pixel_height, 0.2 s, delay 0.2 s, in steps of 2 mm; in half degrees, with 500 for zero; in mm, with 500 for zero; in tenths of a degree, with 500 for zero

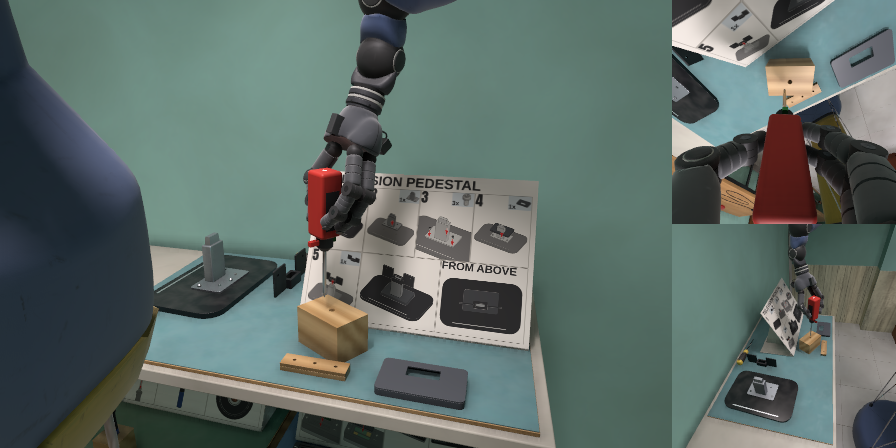R -20 221 771, -35 91 -24, 60 2 -80, 36, tips 0 -29 176, 15 29 178, -15 29 178. Base. Camera 1290, 0 29 96, 100 1 0

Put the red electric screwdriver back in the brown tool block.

R330219530499498499485t500524490i500480493m500481494 B500500500
